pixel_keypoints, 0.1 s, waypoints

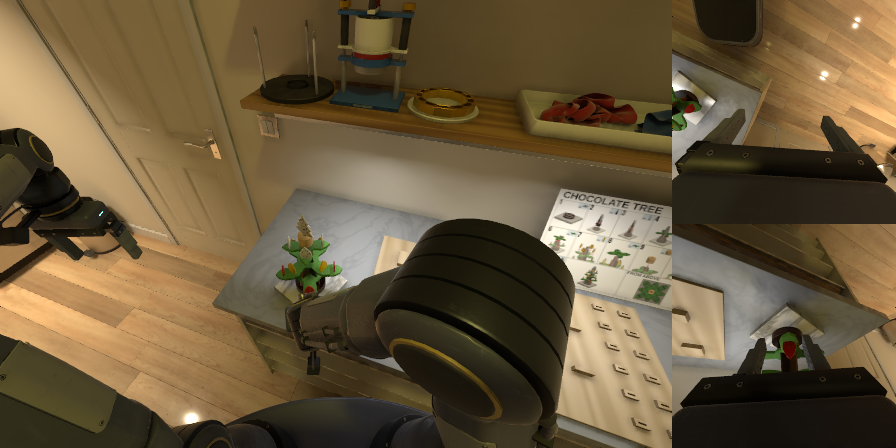R -55 216 646, -7 24 97, -99 11 -10, 52. L -474 59 536, 0 71 71, -100 2 -2, 110. Base. Camera 1611, 0 -70 -71

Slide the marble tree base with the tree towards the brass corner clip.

R471646539488634531459638534 L227477499 B500500500
